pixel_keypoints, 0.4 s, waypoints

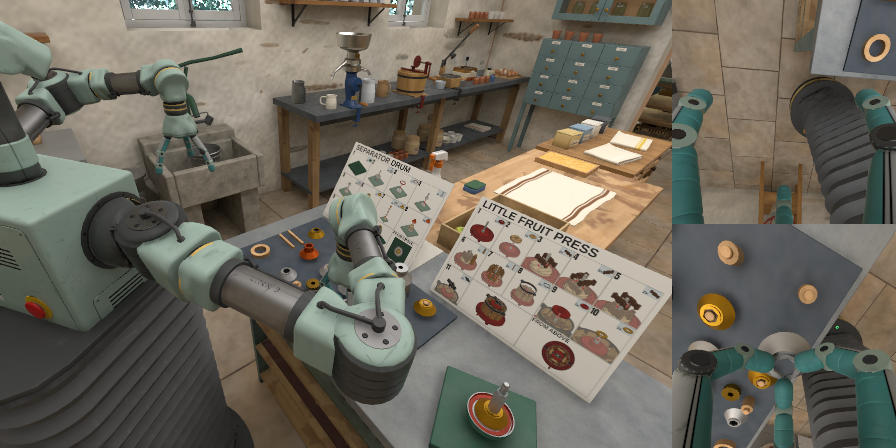R 24 182 760, -4 83 56, -82 29 -49, 22, tips 0 -18 132, 17 10 132, -17 10 132. L -448 -183 1018, -4 83 55, 96 19 -21, 142, tips 0 82 147, 71 -41 147, -71 -41 147. Base. Camera 1550, 4 -83 -55

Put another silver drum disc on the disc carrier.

R567571383562632391553642396t500506496i491495494m509495494 L343349500375414500329402500 B500500500
